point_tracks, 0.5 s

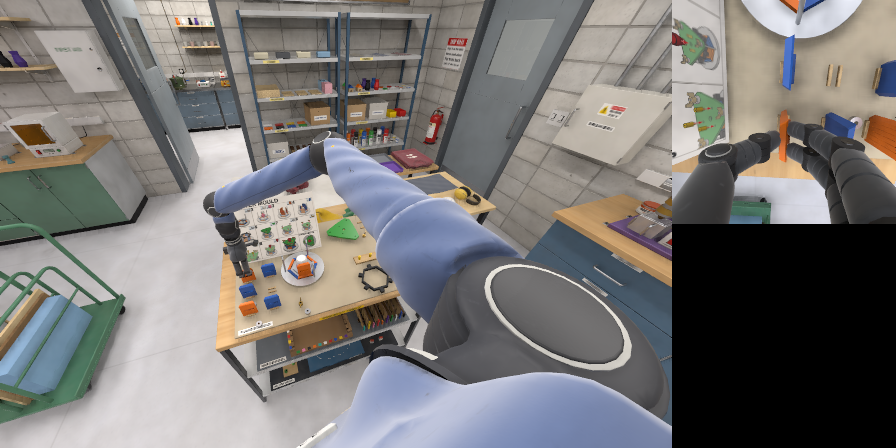R -401 203 998, 0 76 65, 31 62 -72, 5, tips 0 -15 176, 15 12 178, -15 13 177. Base. Camera 1758, 0 -76 -65
0: (237.2, 250.2, 0.920)
1: (244.8, 266.4, 1.007)
2: (244.9, 270.7, 0.989)
3: (0.000, -0.015, 0.176)
4: (0.015, 0.012, 0.178)
5: (-0.015, 0.013, 0.177)
base: (0.000, 0.000, 0.000)

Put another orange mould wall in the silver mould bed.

0: (235.4, 245.7, 0.902)
1: (243.3, 263.0, 0.988)
2: (243.3, 266.4, 0.973)
3: (0.000, -0.002, 0.171)
4: (0.015, 0.001, 0.174)
5: (-0.015, 0.004, 0.174)
